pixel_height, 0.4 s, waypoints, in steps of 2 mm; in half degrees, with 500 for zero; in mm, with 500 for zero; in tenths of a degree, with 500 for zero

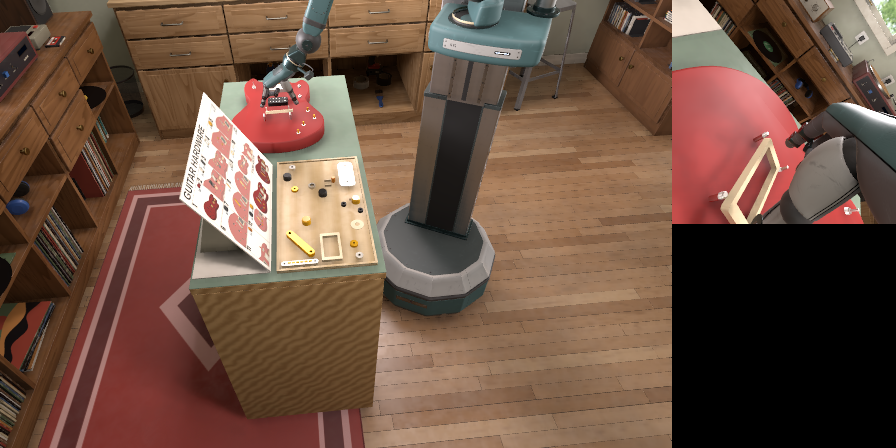R -209 776 1309, -2 99 13, -99 0 -11, 69, tips 15 -12 123, 15 101 125, 6 44 74. Base. Camera 1728, -2 72 69, 100 2 0

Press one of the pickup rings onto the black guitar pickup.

R277104473500500500501t500500500i500504498m500500500 B500500500
